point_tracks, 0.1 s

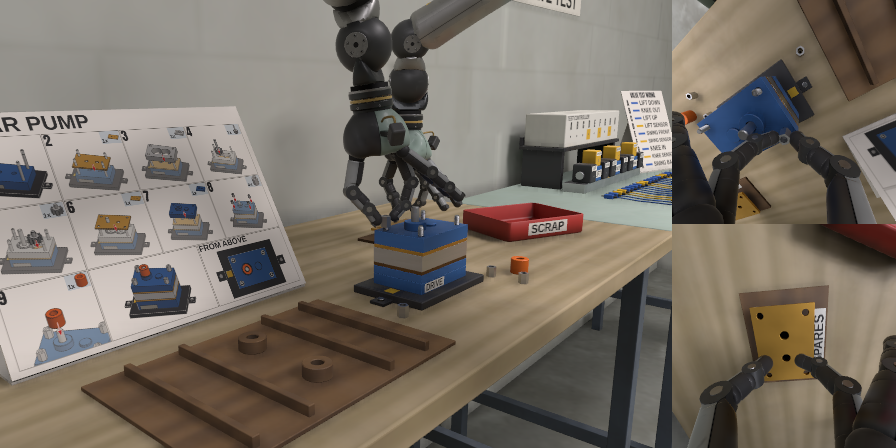R 138 -40 1197, 0 98 21, 74 14 -65, 24, tips 0 -22 145, 23 103 129, 0 20 147, -23 102 129. L 71 -16 867, 14 97 21, -97 18 -15, 10, tips 0 15 145, 23 -103 128, 0 -13 145, -23 -104 128. Base. Camera 287, -1 -98 -21
0: (405.9, 141.7, 1.172)
1: (395.5, 201.4, 1.212)
2: (413.8, 204.0, 1.183)
3: (0.000, -0.022, 0.145)
4: (0.023, 0.103, 0.129)
5: (0.000, 0.020, 0.147)
6: (-0.023, 0.102, 0.129)
10: (373.6, 128.1, 0.841)
11: (374.3, 213.6, 0.865)
12: (394.3, 210.0, 0.869)
13: (0.000, 0.015, 0.145)
14: (0.023, -0.103, 0.128)
15: (0.000, -0.013, 0.145)
16: (-0.023, -0.104, 0.128)
base: (0.000, 0.000, 0.000)

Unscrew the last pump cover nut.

0: (405.8, 141.9, 1.172)
1: (395.4, 201.5, 1.212)
2: (413.8, 204.1, 1.183)
3: (0.000, -0.023, 0.145)
5: (0.000, 0.020, 0.146)
10: (373.1, 127.8, 0.841)
11: (378.7, 213.2, 0.861)
12: (388.8, 210.0, 0.872)
13: (0.000, 0.013, 0.145)
15: (0.000, -0.005, 0.142)
